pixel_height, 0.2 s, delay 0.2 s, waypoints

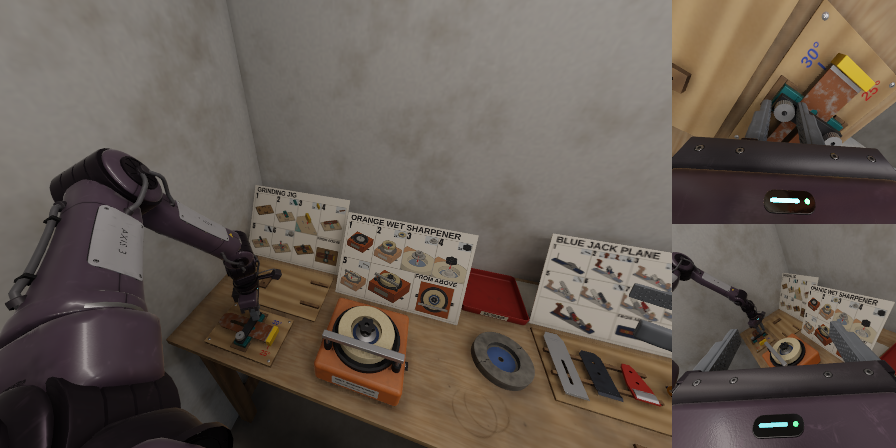R 377 256 175, -67 19 72, 74 24 62, 110. L -258 679 464, 0 100 0, 23 0 -97, 31. Base. Camera 724, 0 58 81, 100 0 0

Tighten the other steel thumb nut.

R648311468500500500500 L255310045500398500500 B500500500
